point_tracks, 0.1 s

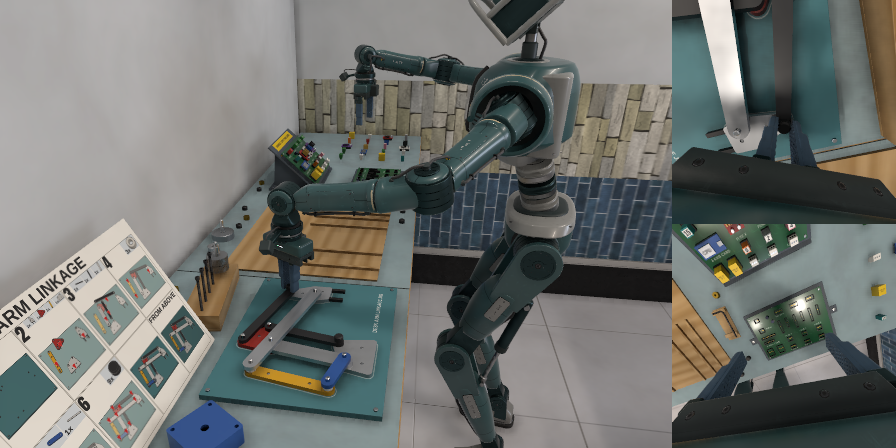R 99 -368 1774, 1 91 42, 34 -40 85, 110. L -104 137 1159, 1 91 41, -79 -25 57, 17. Base. Camera 652, -1 -91 -42
0: (364.1, 81.3, 1.724)
1: (357.9, 121.0, 1.719)
2: (369.0, 112.7, 1.829)
10: (286.5, 235.6, 1.110)
11: (283.0, 280.8, 1.170)
12: (295.0, 286.0, 1.149)
base: (0.000, 0.000, 0.000)

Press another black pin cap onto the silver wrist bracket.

0: (364.0, 81.3, 1.724)
1: (357.9, 121.1, 1.719)
2: (368.9, 112.8, 1.829)
10: (286.6, 238.9, 1.113)
11: (284.5, 284.3, 1.171)
12: (293.8, 288.4, 1.154)
